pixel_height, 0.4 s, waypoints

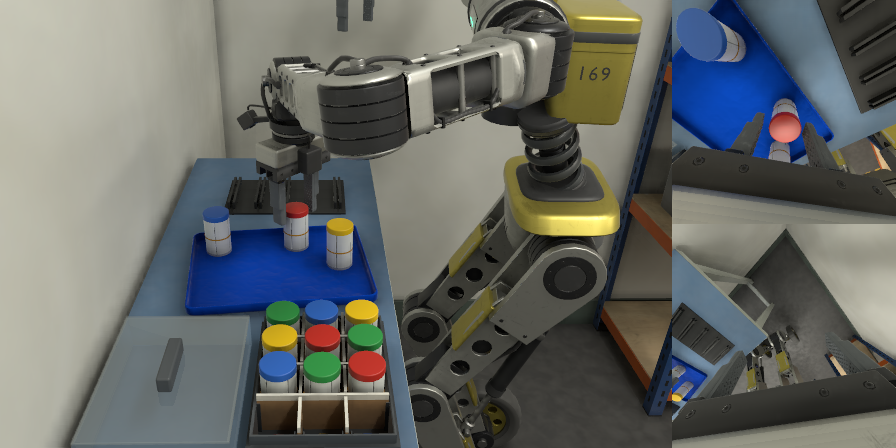R 44 266 1365, 0 100 0, 47 0 88, 110. L -60 461 878, 0 100 0, 69 0 72, 54. Base. Camera 533, 0 48 87, 100 -1 0

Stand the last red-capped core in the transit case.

R355019267 L294209072500500500480 B500500500
